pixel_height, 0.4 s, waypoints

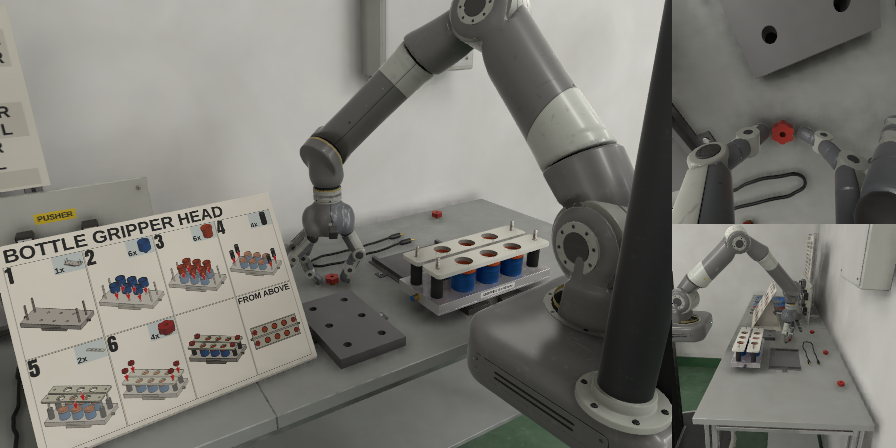R -30 500 1002, 0 100 0, -100 0 -7, 37, tips 0 -32 176, 30 125 157, 0 29 178, -30 124 157. Base. Camera 524, -1 36 93, 100 4 0

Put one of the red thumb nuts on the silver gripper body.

R330273023500500500476t500508500i500499500m500492500r500501500 B500500500
